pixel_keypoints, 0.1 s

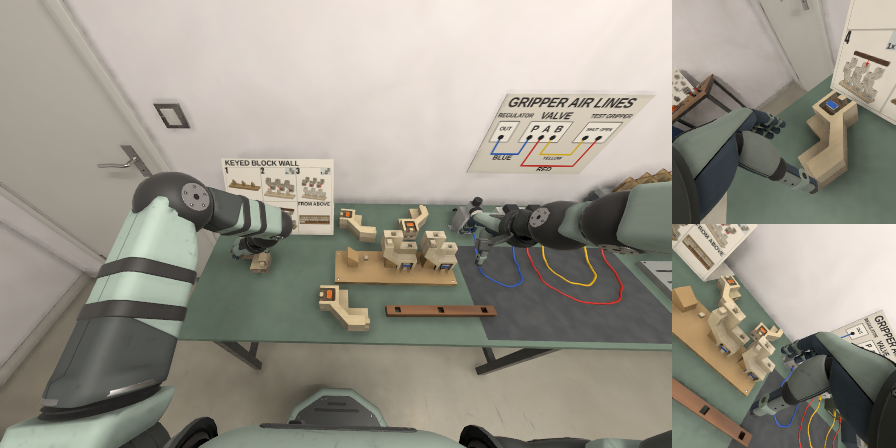R 309 46 512, 0 66 75, 4 -75 66, 77, tips 12 -7 104, 18 81 107, 3 85 105, -10 85 102. L -274 88 735, 0 42 91, 100 0 0, 80, tips 12 7 104, 18 -85 105, 3 -85 105, -11 -86 102. Base. Camera 727, 0 -67 -75

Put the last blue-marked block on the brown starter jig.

R662472500t500500501i500504499m500499500r500501499 L405524536431543531405543531t500500500i500500500m500500500r500499500 B500500500
